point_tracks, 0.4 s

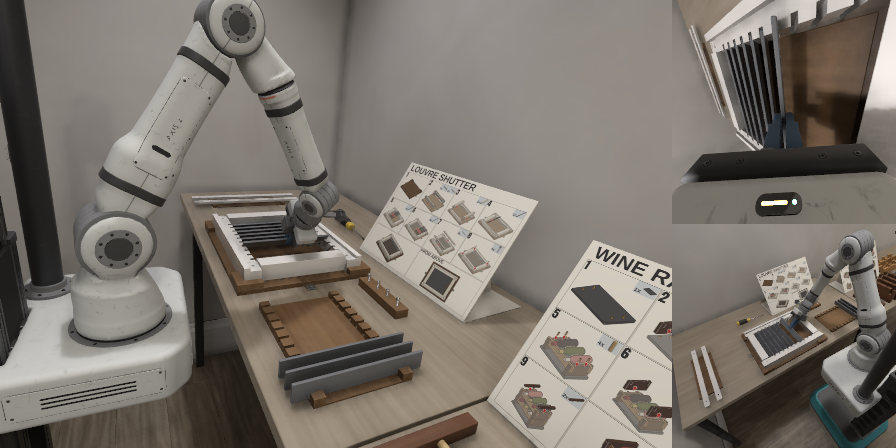R -123 40 1044, -39 43 81, 25 90 -36, 5. Base. Camera 445, 9 -94 -32
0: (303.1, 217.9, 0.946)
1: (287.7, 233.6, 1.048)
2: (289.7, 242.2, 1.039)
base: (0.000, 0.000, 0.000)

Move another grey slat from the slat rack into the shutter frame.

0: (302.2, 218.5, 0.951)
1: (287.4, 235.1, 1.052)
2: (289.0, 242.0, 1.045)
